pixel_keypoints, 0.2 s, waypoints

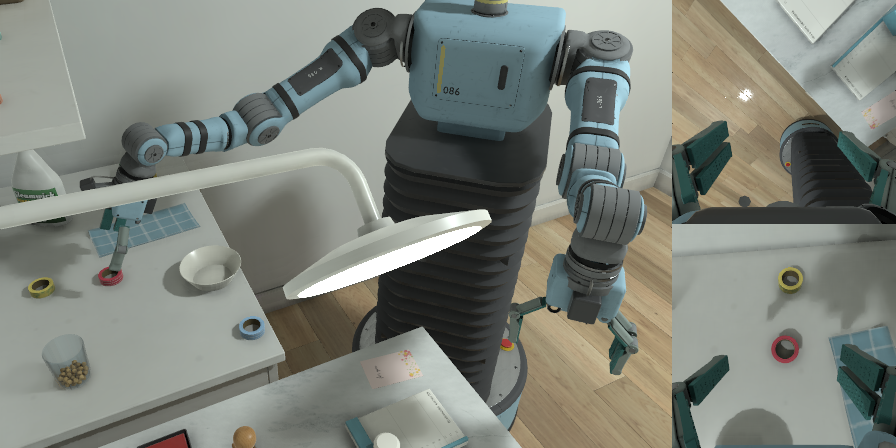R -431 48 1098, -41 82 41, -34 -55 76, 120. L 314 175 788, 0 81 59, -94 -19 27, 120. Camera 1507, 0 -81 -59

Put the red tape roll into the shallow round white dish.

R291462504277563518275517490 L746590500
